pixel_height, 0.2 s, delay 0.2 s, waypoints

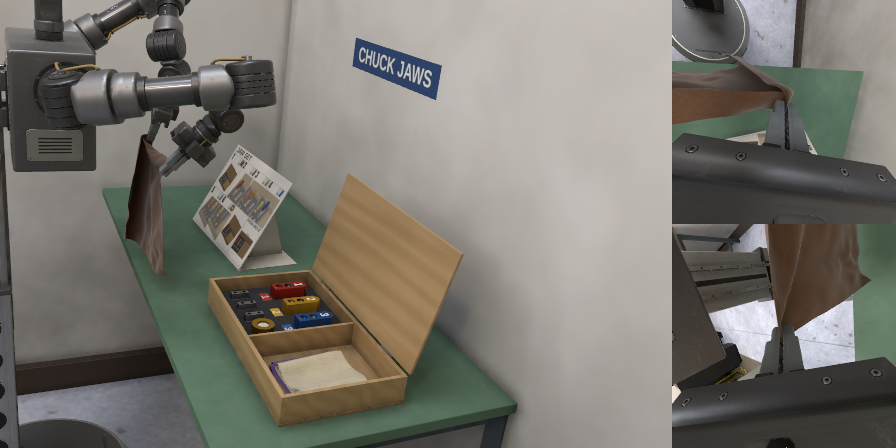R -366 533 1654, -67 74 -12, 68 66 32, 2. L -465 517 1905, -34 91 25, -23 -34 91, 2. Base. Camera 880, 4 35 93, 99 -12 0

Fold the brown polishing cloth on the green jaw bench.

R164169347499500501498 L149135363499501501498 B499500500
